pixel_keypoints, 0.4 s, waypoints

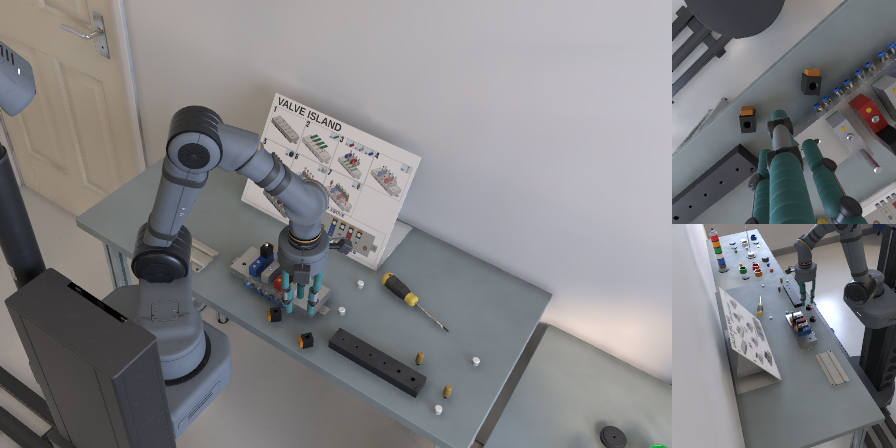R -78 169 1448, -8 71 70, -86 -41 32, 38. Base. Camera 2087, 7 -72 -69

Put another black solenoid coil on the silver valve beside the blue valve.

R468601499476665496456642501 B500500500
